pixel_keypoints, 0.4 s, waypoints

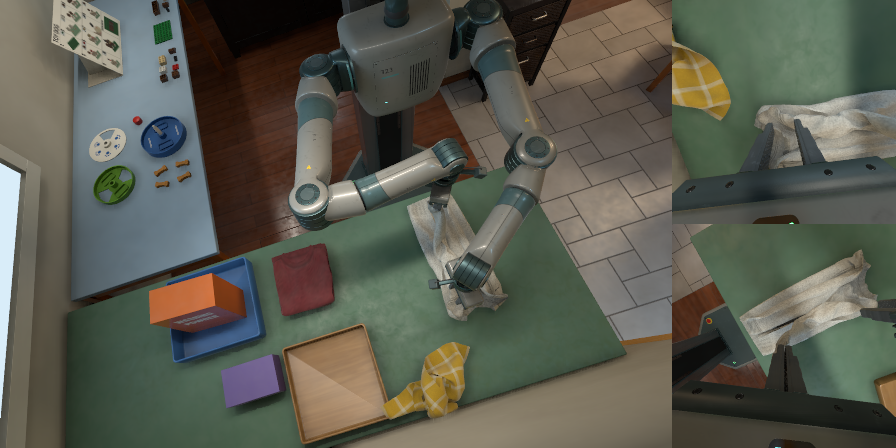R 305 -61 1106, 16 37 91, -28 91 -32, 2. L 364 211 1118, 16 38 91, -29 -86 41, 38. Base. Camera 1244, -16 -37 -91

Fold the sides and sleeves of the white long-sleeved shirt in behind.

R604440501601466499600471502 L622594543613594539620620539 B500500500
